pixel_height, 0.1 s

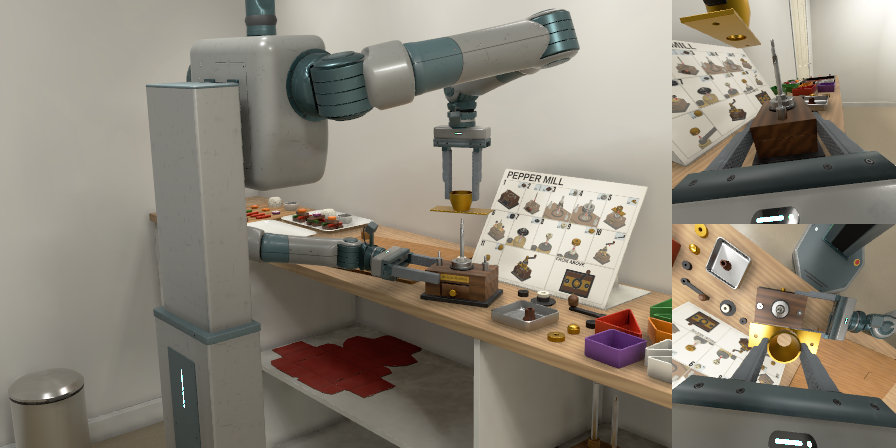R 294 365 1897, 0 100 0, -88 0 47, 57. L 243 549 1862, 87 8 -48, -48 0 -88, 100. Base. Camera 607, -1 22 98, 100 3 0

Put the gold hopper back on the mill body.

R462193251499500500485 L442271058500499500490 B500500500
